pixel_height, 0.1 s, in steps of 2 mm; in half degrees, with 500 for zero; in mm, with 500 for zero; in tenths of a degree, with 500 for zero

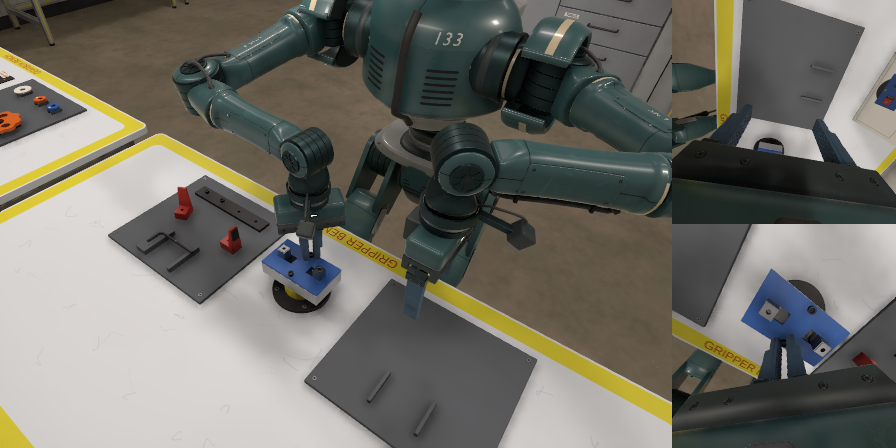R -30 580 548, 1 100 0, -98 1 -22, 9. L 139 477 389, 0 100 -1, -59 -1 -81, 85. Base. Camera 1459, 2 68 73, 100 -3 0

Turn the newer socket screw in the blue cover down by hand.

R310250440500500500515 L428285491
